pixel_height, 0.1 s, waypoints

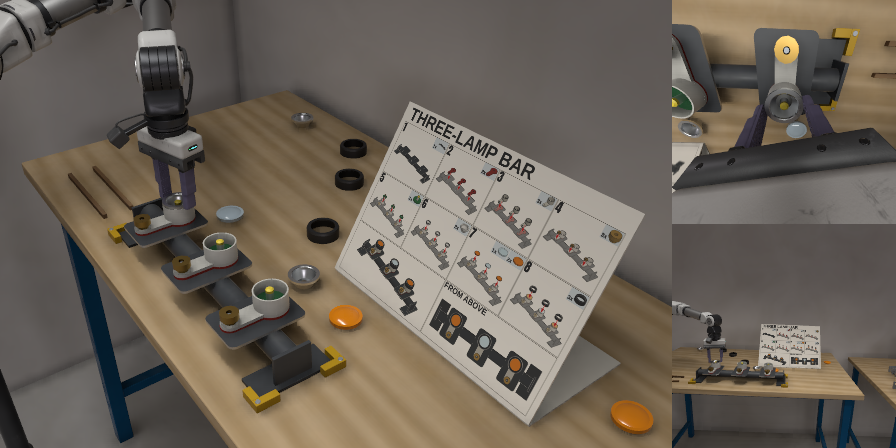R -273 608 1039, -1 100 -1, -78 0 63, 51. Base. Camera 711, 0 54 84, 100 1 0

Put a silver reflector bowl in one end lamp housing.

R176195102500500500490 B500500500
